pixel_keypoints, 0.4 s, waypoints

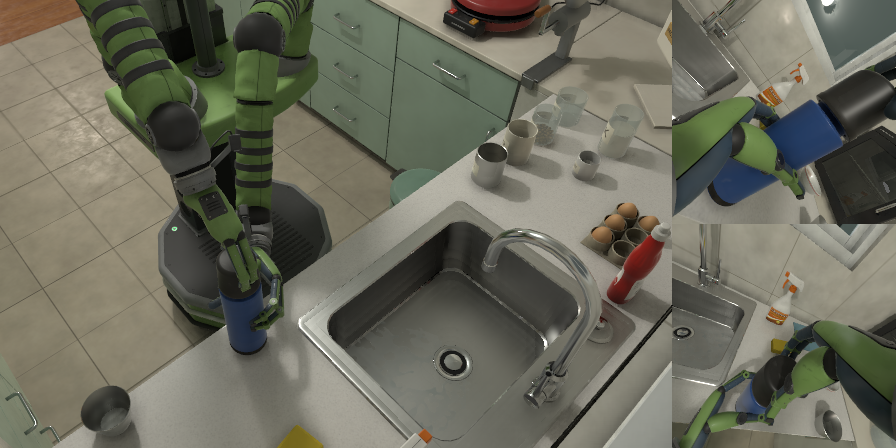R -174 62 989, 3 66 75, 50 64 -58, 77, tips 13 -2 146, 22 89 145, 5 90 145. L -191 165 1085, -47 67 -57, -88 -36 30, 76, tips 15 4 146, 23 -87 144, 6 -87 145. Camera 1046, 1 -65 -76

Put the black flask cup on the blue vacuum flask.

R390483504400526502402580505t503527503i498474496m500488499 L431561499381617497416642501t502475503i498527495m500514497
